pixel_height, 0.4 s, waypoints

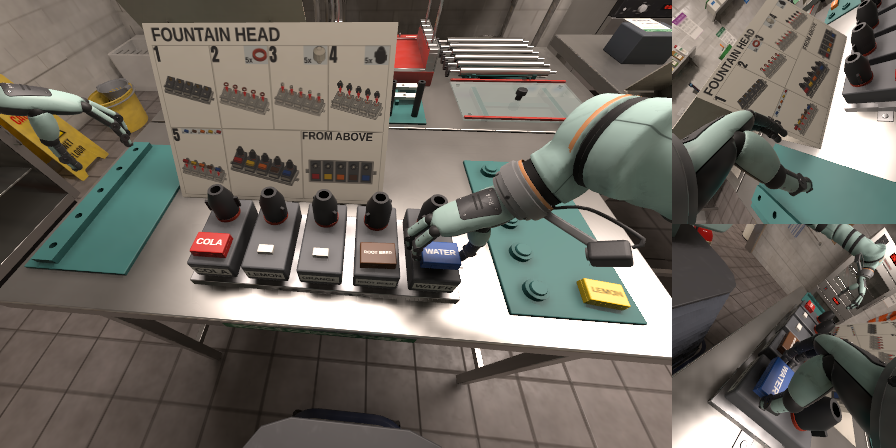R 136 318 179, 0 100 0, -100 0 10, 47, tips 12 7 105, 18 67 105, 4 68 105. L -379 250 334, 1 100 0, -65 1 -76, 63, tips 13 -1 105, 18 -77 106, 4 -77 105. Base. Head 5 37. Camera 403, -2 81 59, 100 3 0

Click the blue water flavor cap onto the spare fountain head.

R439250091500500500484t504544486i499472492m500484496 L100150153500500500499t500501500i500500500m500500500 B500500500
